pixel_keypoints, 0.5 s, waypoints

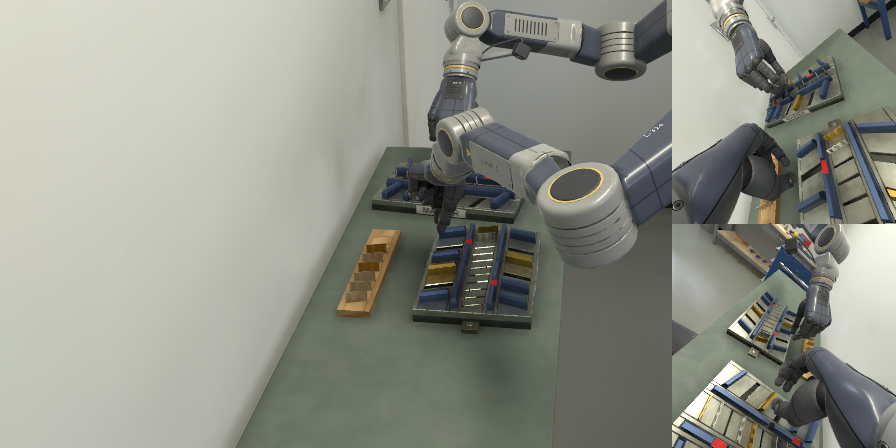R 222 -115 1643, 8 89 45, -33 45 -83, 16, tips 15 31 125, 24 62 125, 6 62 125, -10 40 66, -22 39 60. L 167 -5 1504, -7 85 52, 13 52 -84, 1, tips 15 -35 124, 16 -59 125, 7 -42 71, -10 -41 63, -21 -39 58. Base. Camera 759, -8 -89 -45

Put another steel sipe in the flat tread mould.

R624303500627394501623407499t500500500i500500500m500500500l500500500 L551413495545519494543506496t500500500i500501500m499498503r500501502l500500501 B500500500
